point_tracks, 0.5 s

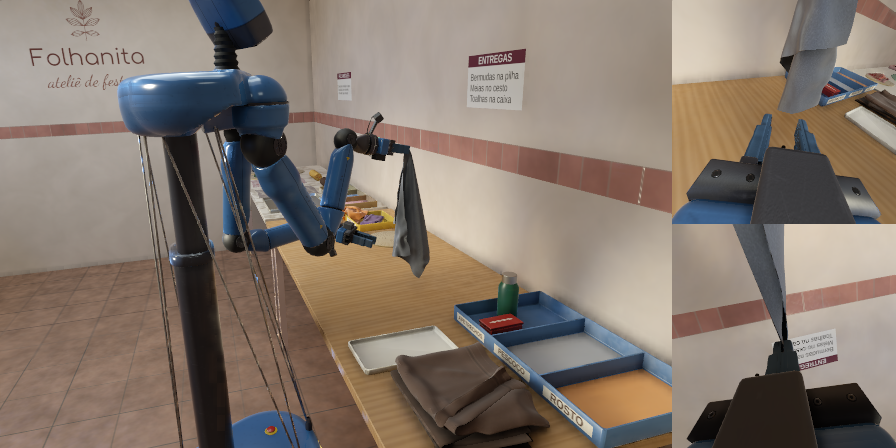R 227 -246 1572, 88 5 47, -45 -24 86, 2. L 129 65 1751, 92 28 -28, -36 27 -90, 35. Base. Camera 720, -4 -96 -28
0: (373.2, 143.9, 1.516)
1: (405.7, 148.8, 1.563)
2: (401.9, 148.2, 1.582)
10: (340.1, 231.3, 1.784)
11: (368.0, 243.0, 1.726)
12: (372.3, 238.5, 1.775)
base: (0.000, 0.000, 0.000)

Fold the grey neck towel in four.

0: (373.2, 143.9, 1.516)
1: (405.6, 148.8, 1.563)
2: (402.1, 148.2, 1.581)
